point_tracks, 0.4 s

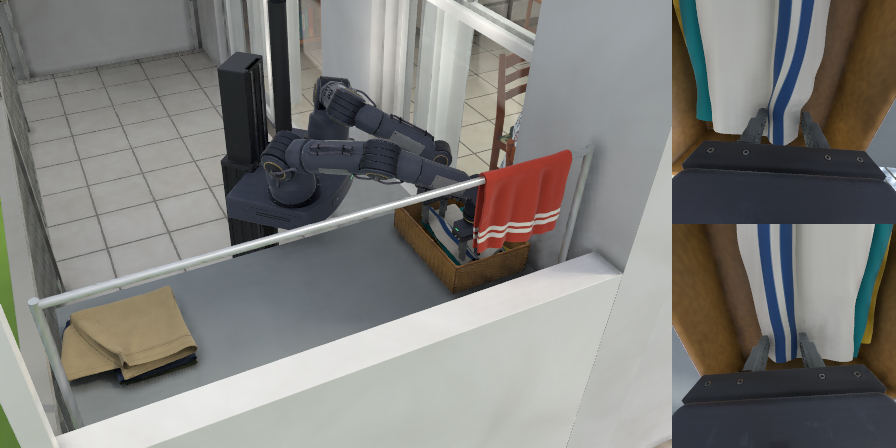R 389 85 2005, 1 79 61, 90 -27 34, 42. L 304 -23 2147, 1 80 60, -90 26 -35, 50. Base. Camera 2143, 0 -80 -60
0: (473.4, 219.3, 1.932)
1: (459.7, 255.3, 1.994)
2: (477.7, 249.3, 2.015)
10: (435.9, 183.5, 2.075)
11: (423.1, 218.7, 2.135)
12: (442.2, 212.8, 2.159)
base: (0.000, 0.000, 0.000)

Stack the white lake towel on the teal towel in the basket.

0: (473.9, 219.1, 1.933)
1: (457.5, 256.0, 1.992)
2: (480.5, 248.3, 2.019)
10: (436.1, 183.7, 2.075)
11: (422.0, 219.3, 2.133)
12: (443.9, 212.6, 2.161)
